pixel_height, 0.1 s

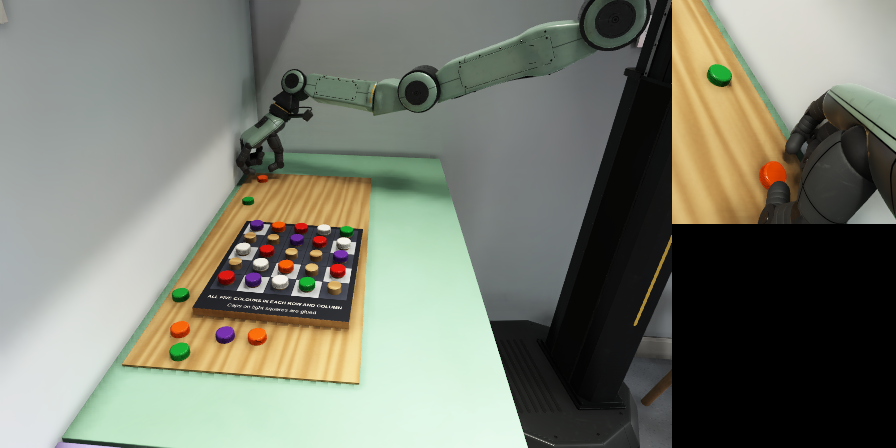R -205 500 1199, 0 100 0, -90 0 -44, 21, tips 23 29 129, 23 85 131, 8 52 89, -13 49 79. Base. Camera 527, 0 48 88, 100 -1 0

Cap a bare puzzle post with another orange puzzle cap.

R261174021500500500501t500500500i500500500m500500500r500500500
